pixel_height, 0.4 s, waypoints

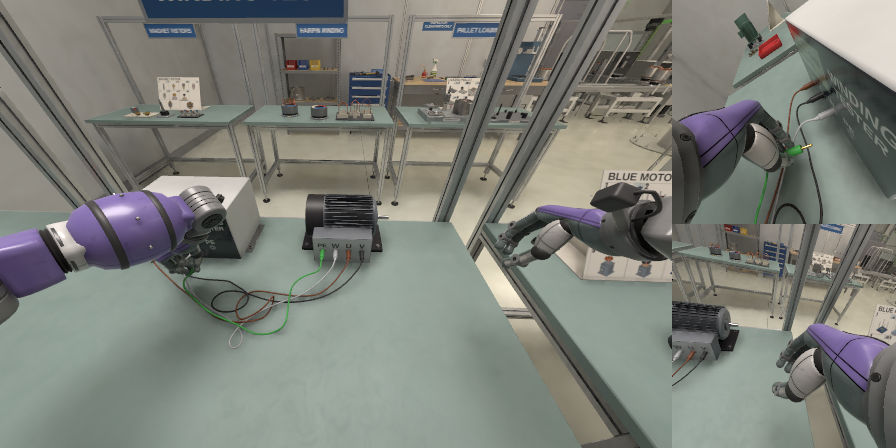R 296 281 268, -34 93 15, 39 0 92, 23, tips 15 28 124, 24 66 125, 6 66 125, -10 40 66. L -374 451 379, -1 100 4, 99 0 11, 5, tips 14 -35 125, 24 -55 127, 7 -56 125, -10 -43 56. Base. Camera 523, 0 63 78, 100 0 0

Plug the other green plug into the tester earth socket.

R508253242500500500499t500500500r500500500 L197263059500495501495t503480493i498512495m499509496r500501500 B500500500
